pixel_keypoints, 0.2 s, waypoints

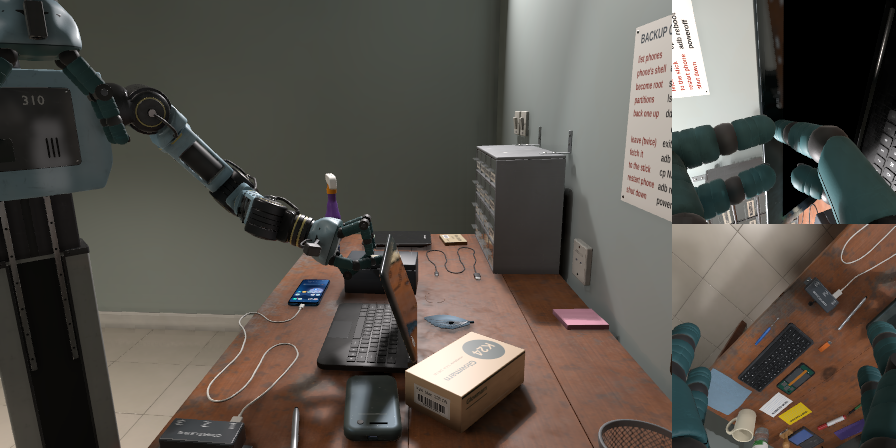R -303 -94 505, 4 97 22, 81 -16 56, 112, tips 19 -66 131, 19 66 131, -19 66 131, -19 -66 131. L 78 62 864, 94 32 -8, -29 92 27, 0, tips 1 -1 132, 19 -13 105, -19 -13 106, -19 13 106. Camera 416, -4 -97 -22

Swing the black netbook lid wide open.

R195187500144373500282362500 L488510496548552497551537497t501498499i500499500m500500500r500500501
